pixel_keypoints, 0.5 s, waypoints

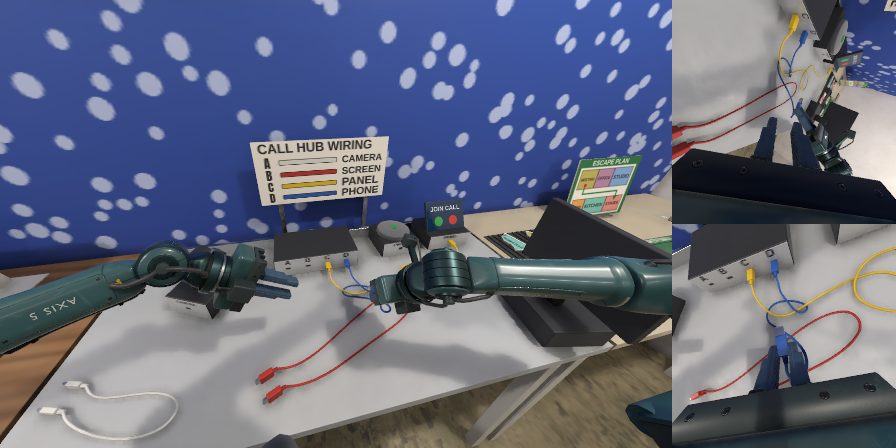R 97 164 512, -32 43 85, 93 -1 35, 14. L -96 127 449, 77 34 54, 51 -83 -22, 21. Base. Camera 506, 0 -85 -53

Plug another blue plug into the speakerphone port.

R599549715572568696579565680 L390574500
